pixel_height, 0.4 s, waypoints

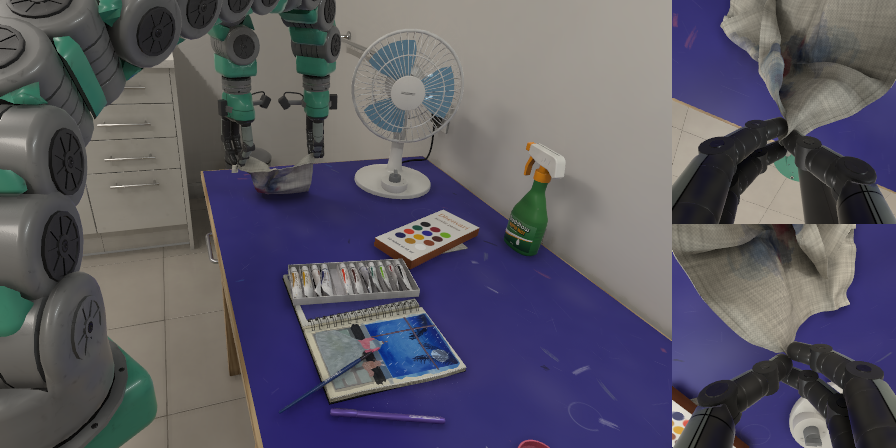R -21 367 975, 4 100 4, -14 -4 99, 0, tips 0 -1 144, 12 11 145, -12 2 147. L -190 372 920, 0 100 0, 67 0 -74, 0, tips 0 7 146, 12 -5 147, -12 -4 147. Camera 498, 3 50 87, 100 -7 0

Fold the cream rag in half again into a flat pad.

R312126182505502502500t500510495i500495497m500488495 L233131180499481500500t500484492i500512494m500514493
